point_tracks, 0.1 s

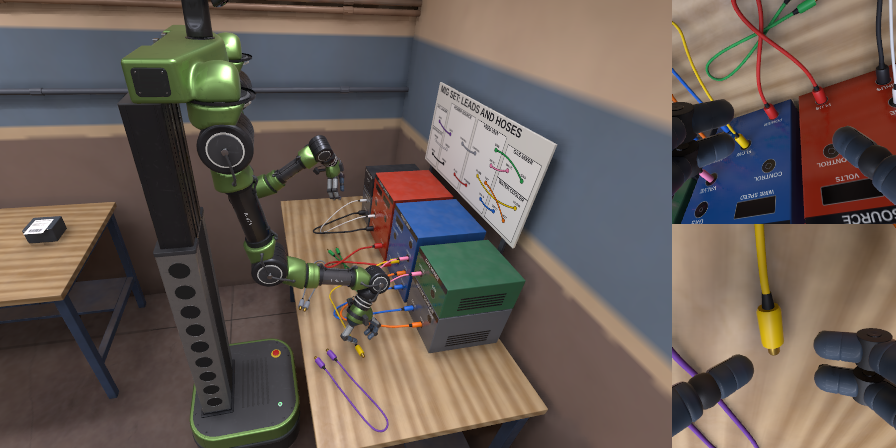R 88 395 1211, 10 88 46, 88 -30 37, 35, tips 0 -26 130, 12 25 131, -12 25 131. L 15 -123 1468, 22 85 48, 31 -52 79, 60, tips 0 39 137, 12 -38 138, -12 -38 138. Base. Camera 1061, 4 -83 -56
0: (358.4, 311.8, 1.156)
1: (354.0, 342.2, 1.201)
2: (367.6, 335.5, 1.221)
3: (0.000, -0.026, 0.130)
4: (0.012, 0.025, 0.131)
5: (-0.012, 0.025, 0.131)
10: (332.1, 166.2, 1.411)
11: (341.5, 188.8, 1.500)
12: (335.7, 197.7, 1.436)
13: (0.000, 0.039, 0.137)
14: (0.012, -0.038, 0.138)
15: (-0.012, -0.038, 0.138)
base: (0.000, 0.000, 0.000)

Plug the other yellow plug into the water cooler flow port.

0: (360.6, 314.9, 1.163)
1: (353.5, 345.2, 1.205)
2: (367.5, 339.9, 1.226)
10: (332.1, 166.2, 1.411)
11: (341.5, 188.9, 1.500)
12: (335.7, 197.7, 1.436)
13: (0.000, 0.038, 0.137)
14: (0.012, -0.037, 0.138)
15: (-0.012, -0.037, 0.138)
